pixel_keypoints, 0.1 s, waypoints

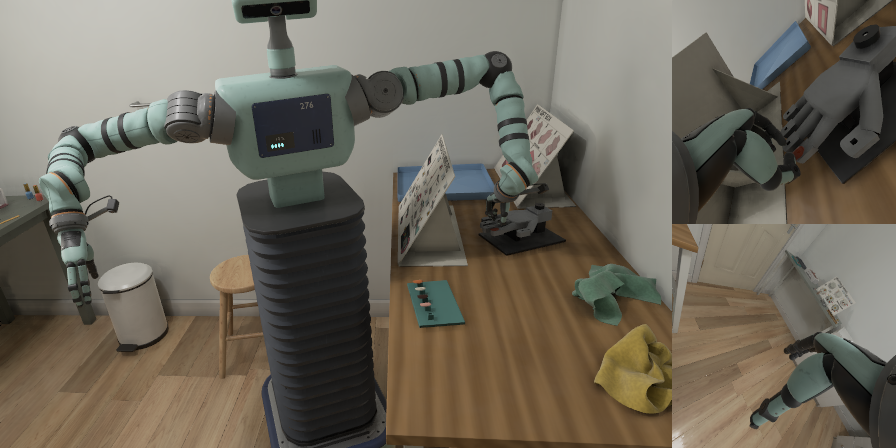R -484 123 904, 8 90 42, 27 39 -88, 81, tips 13 -10 103, 18 89 104, 3 90 105. L 452 -3 1299, 8 90 42, 28 38 -88, 6, tips 14 -26 91, 15 -53 92, 5 -37 59. Base. Camera 676, -8 -90 -42

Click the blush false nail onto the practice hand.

R235510500t500500500i500500500m500500500 L663434472664499470656491477t500503499i500499500m500500504 B500500500
